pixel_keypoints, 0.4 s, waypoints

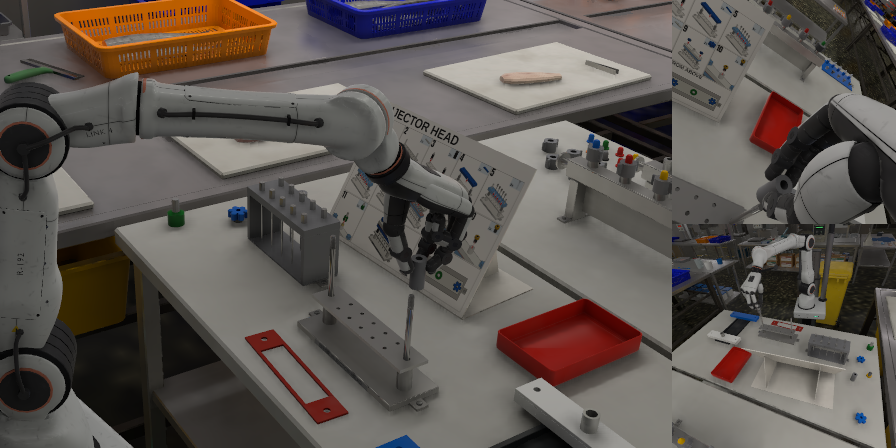R 126 54 1466, -3 87 49, 88 -21 42, 12, tips 22 46 177, 34 78 178, 9 81 177, -15 62 80, -31 60 72. Base. Camera 1811, 4 -89 -46

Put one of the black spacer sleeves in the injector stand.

R583455497571563498583559495t503515495i498491497m500494497r500500500l501500500 B500500500
